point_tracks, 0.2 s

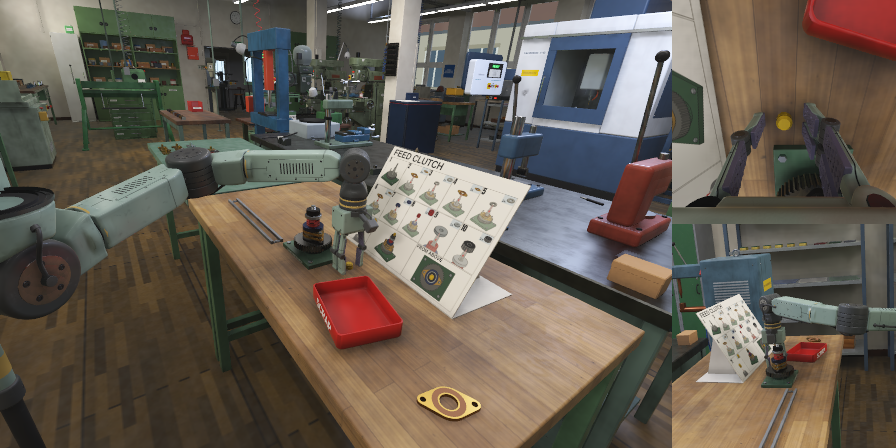R 34 95 863, -4 92 39, -84 18 -50, 48. Base. Camera 1304, 4 -92 -39
0: (351.1, 216.5, 0.815)
1: (359.5, 257.6, 0.880)
2: (337.1, 264.1, 0.845)
base: (0.000, 0.000, 0.000)

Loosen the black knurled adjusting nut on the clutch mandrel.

0: (351.2, 210.4, 0.809)
1: (360.0, 252.5, 0.873)
2: (336.8, 258.3, 0.841)
